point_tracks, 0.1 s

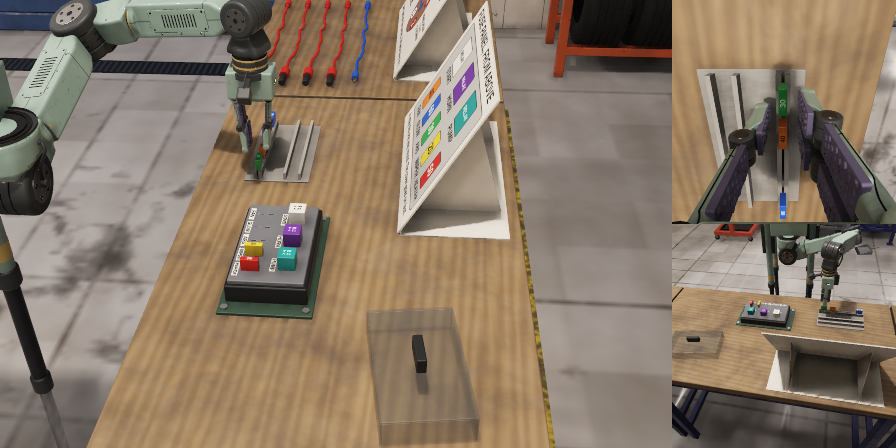R -149 -159 1619, 2 82 57, -99 -4 9, 23. Base. Camera 1757, -2 -82 -58
0: (250.8, 79.9, 1.550)
1: (266.9, 138.7, 1.617)
2: (244.2, 137.9, 1.621)
base: (0.000, 0.000, 0.000)

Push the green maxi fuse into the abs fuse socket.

0: (251.4, 87.7, 1.558)
1: (267.4, 145.7, 1.626)
2: (244.9, 144.9, 1.630)
